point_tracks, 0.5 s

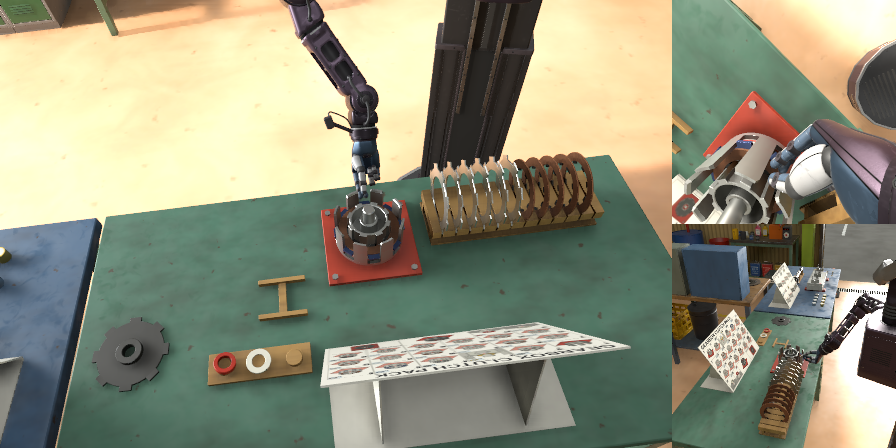R 61 -71 1072, 10 91 -39, -1 40 92, 4, tips 13 29 104, 19 46 106, 7 47 105, -8 36 47, -18 35 43. Base. Camera 912, -6 -58 -81
0: (356.0, 145.2, 1.119)
1: (362.8, 188.5, 1.060)
2: (362.2, 193.6, 1.083)
3: (0.013, 0.029, 0.104)
4: (0.019, 0.046, 0.106)
5: (0.007, 0.047, 0.105)
6: (-0.008, 0.036, 0.047)
7: (-0.018, 0.035, 0.043)
base: (0.000, 0.000, 0.000)

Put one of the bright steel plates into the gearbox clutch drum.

0: (354.9, 118.6, 1.068)
1: (361.1, 168.7, 1.033)
2: (360.1, 172.3, 1.059)
3: (0.013, 0.031, 0.104)
4: (0.019, 0.050, 0.105)
5: (0.007, 0.050, 0.105)
6: (-0.008, 0.034, 0.052)
7: (-0.019, 0.034, 0.047)
